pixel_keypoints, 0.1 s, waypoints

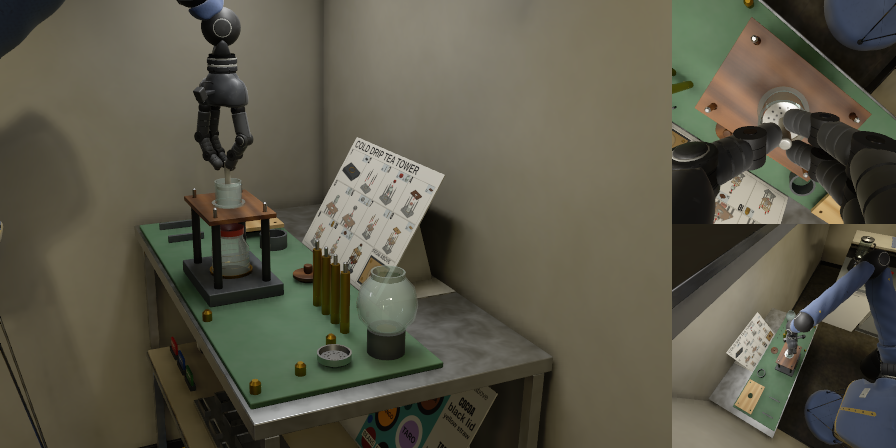R -228 -134 1571, -1 95 30, -85 -16 50, 1, tips 0 -13 177, 15 8 177, -15 13 179. Base. Camera 643, 1 -95 -31

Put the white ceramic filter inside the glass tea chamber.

R386320500392407502386406500t500504498i500500500m500494498 B500501500
